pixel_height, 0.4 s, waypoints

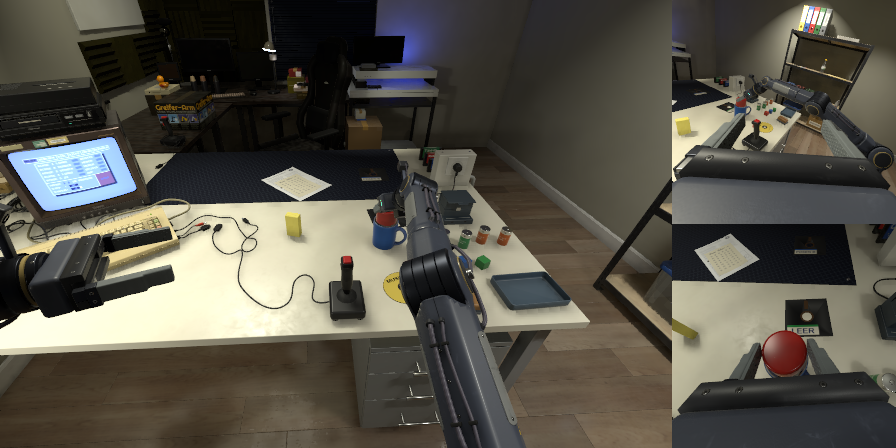R 162 507 786, -16 69 71, 97 0 22, 65. L -239 274 311, 89 7 45, 46 -16 -87, 110. Camera 652, 0 59 81, 100 0 0

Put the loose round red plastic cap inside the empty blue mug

R386213123500500500496 L161251378500500500500
